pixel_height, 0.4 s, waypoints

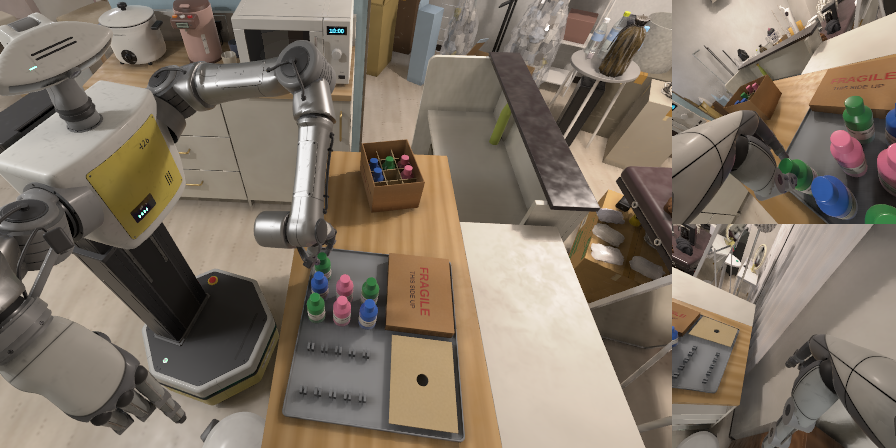R -239 470 115, 0 100 0, 88 0 -48, 71, tips 9 -10 133, 17 108 136, 6 47 81, -11 43 72. L -38 785 519, 0 100 0, -67 0 -75, 10, tips 15 -31 134, 16 -67 136, 7 -48 68, -11 -46 60. Base. Camera 900, 0 78 62, 100 0 0

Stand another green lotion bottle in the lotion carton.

R141389430500500500501t500500500i500505499m500500501r500500500 L323224227500500500490t502485496i502514496m500500500r500501501 B500500500
